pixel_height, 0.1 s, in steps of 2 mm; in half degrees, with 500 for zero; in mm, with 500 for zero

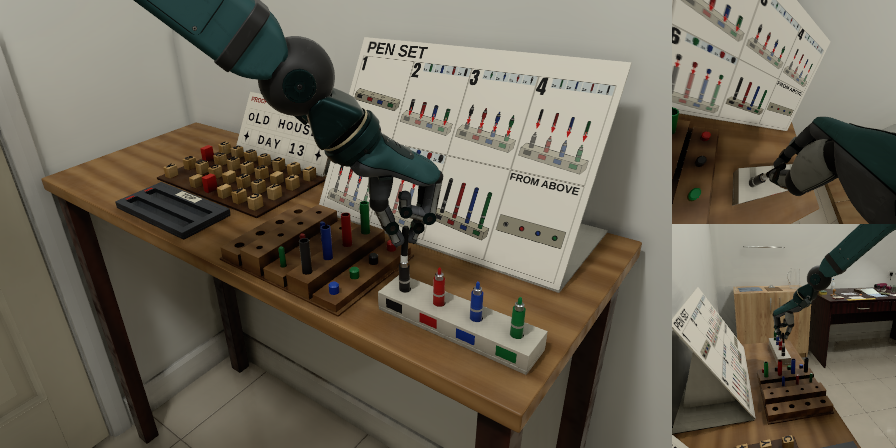R 61 349 591, 0 100 0, 99 0 15, 0, tips 15 37 124, 18 54 125, 7 45 63. Camera 1257, -3 48 87, 100 7 0

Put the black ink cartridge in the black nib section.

R404235453500500500500t502515495i501485494m500500500
